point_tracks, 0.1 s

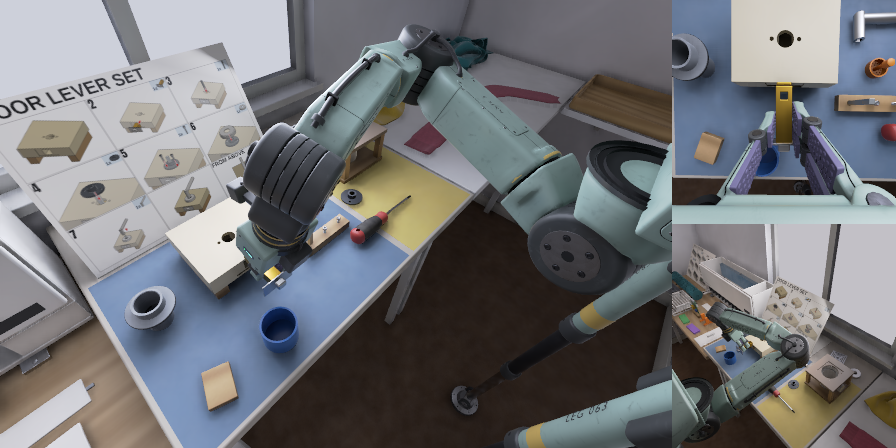R -109 64 485, -29 44 85, 68 -53 51, 19. Base. Camera 504, 4 -67 -75
0: (275.3, 232.7, 0.383)
1: (254.9, 272.0, 0.475)
2: (275.0, 257.1, 0.495)
base: (0.000, 0.000, 0.000)

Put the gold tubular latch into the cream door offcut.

0: (276.0, 236.8, 0.389)
1: (260.6, 271.2, 0.486)
2: (270.9, 263.4, 0.496)
